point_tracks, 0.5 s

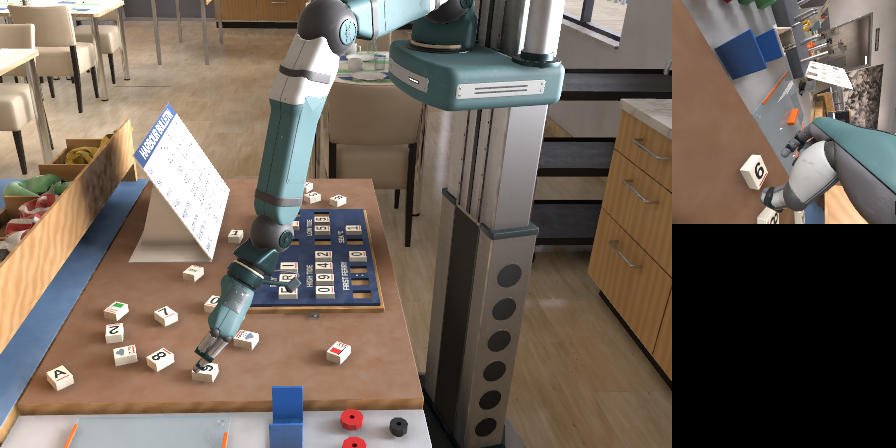R -225 223 1104, -53 73 43, -13 43 -89, 33, tips 15 13 124, 15 80 126, 7 43 74. Base. Camera 1540, 2 -90 -44
0: (237.4, 305.5, 1.052)
1: (209.4, 343.1, 1.128)
2: (199.8, 362.0, 1.080)
3: (0.015, 0.013, 0.124)
4: (0.015, 0.080, 0.126)
5: (0.007, 0.043, 0.074)
base: (0.000, 0.000, 0.000)

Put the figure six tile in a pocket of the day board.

0: (237.4, 319.1, 1.069)
1: (209.1, 356.9, 1.140)
2: (201.2, 372.8, 1.101)
3: (0.015, 0.018, 0.124)
4: (0.015, 0.074, 0.125)
5: (0.007, 0.044, 0.074)
